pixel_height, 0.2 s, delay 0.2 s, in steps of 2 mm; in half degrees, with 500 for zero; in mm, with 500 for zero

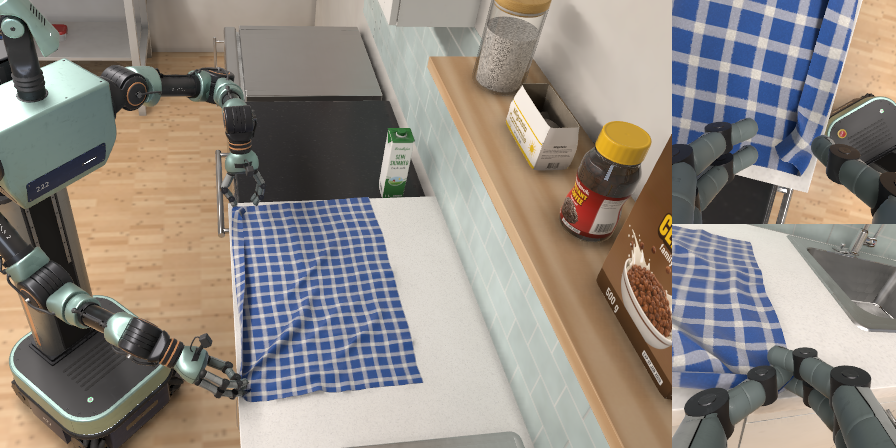R -98 1251 812, 90 41 -17, -5 -29 -96, 0, tips 0 -2 144, 12 -4 144, -12 5 148. L -145 1222 1385, 9 97 -24, -93 0 -36, 40, tips 0 29 145, 12 -28 147, -12 -28 147. Camera 2194, 6 68 73, 100 -9 0

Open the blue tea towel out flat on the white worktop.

R237387468500500500501t500527481i500482488m500470482 L244199486500500500498t500499500i500501499m500500500
